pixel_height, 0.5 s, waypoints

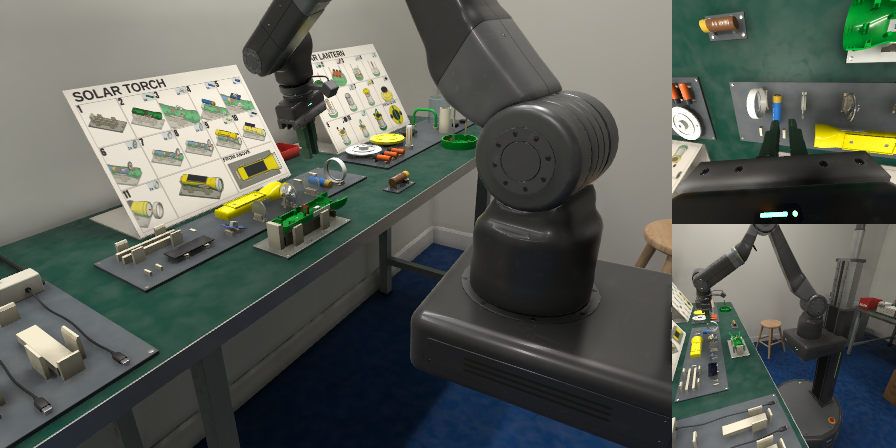R -69 271 995, 11 98 17, -53 20 -82, 12. Base. Camera 370, -2 41 91, 100 5 0

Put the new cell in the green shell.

R311152090500512500500 B500500500
